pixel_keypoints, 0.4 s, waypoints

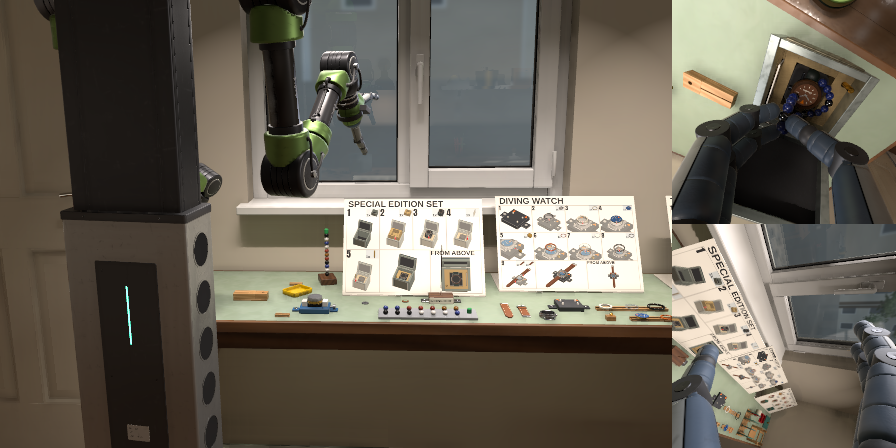R 84 -269 1868, 38 17 91, 14 -98 12, 126, tips 0 -75 146, 12 74 147, -12 74 147. L -400 104 1960, 11 93 34, -95 20 -25, 4, tips 0 10 145, 12 -13 147, -12 -10 147. Base. Camera 656, -2 -98 -21

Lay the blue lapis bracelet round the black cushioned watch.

R514327500t500500500i500500500m500500500 L359501519358565496363565490t500497499i500502499m500505498 B500500500
